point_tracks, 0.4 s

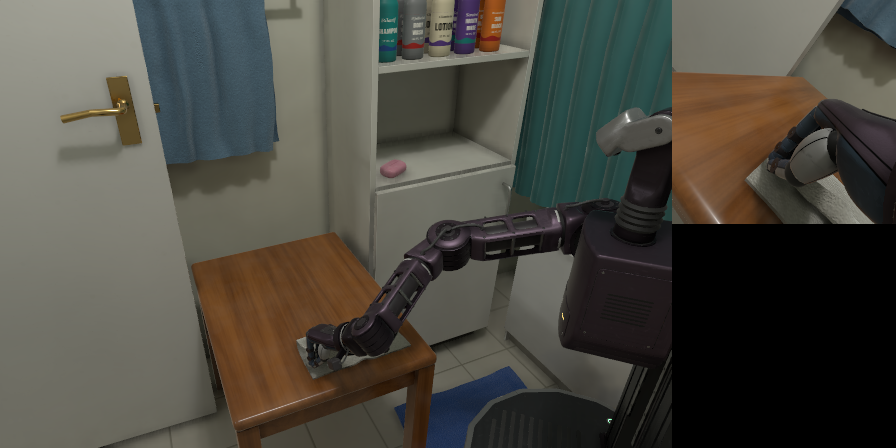R -52 294 1041, -28 79 55, -66 -57 49, 0, tips 13 29 104, 17 36 103, 4 40 106, -10 37 102, -24 40 92. Camera 1299, -2 -87 -49
0: (325.6, 321.3, 0.975)
1: (313.8, 362.0, 1.036)
2: (308.0, 355.5, 1.046)
3: (0.013, 0.029, 0.104)
4: (0.017, 0.036, 0.103)
5: (0.004, 0.040, 0.106)
6: (-0.010, 0.037, 0.102)
7: (-0.024, 0.040, 0.092)

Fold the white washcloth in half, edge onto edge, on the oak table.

0: (329.8, 329.7, 0.960)
1: (313.9, 364.1, 1.033)
2: (308.1, 356.9, 1.040)
3: (0.014, 0.039, 0.100)
4: (0.017, 0.032, 0.101)
5: (0.004, 0.035, 0.104)
6: (-0.010, 0.039, 0.102)
